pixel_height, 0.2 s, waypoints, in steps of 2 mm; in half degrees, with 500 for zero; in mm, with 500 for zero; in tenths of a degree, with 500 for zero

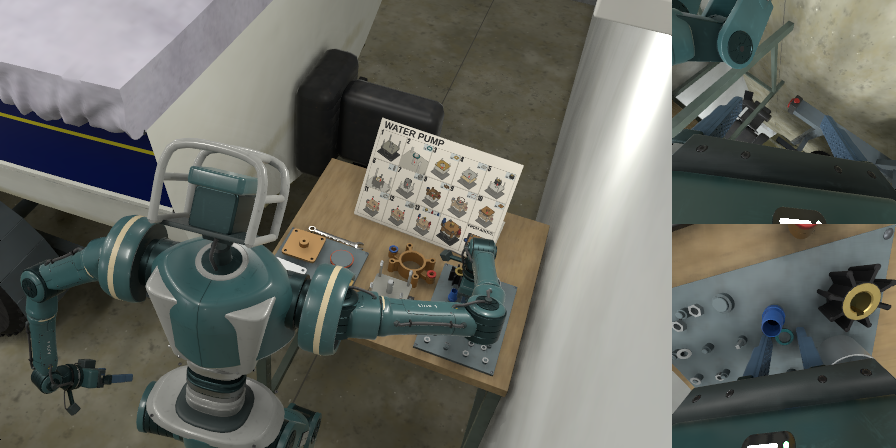R 433 1462 1122, 0 100 0, 37 0 93, 35. L -522 1726 1025, 61 64 46, -79 46 41, 110. Base. Camera 2283, 4 72 69, 100 -6 0

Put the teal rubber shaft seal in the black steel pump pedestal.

R464301411500500500497 L114374278
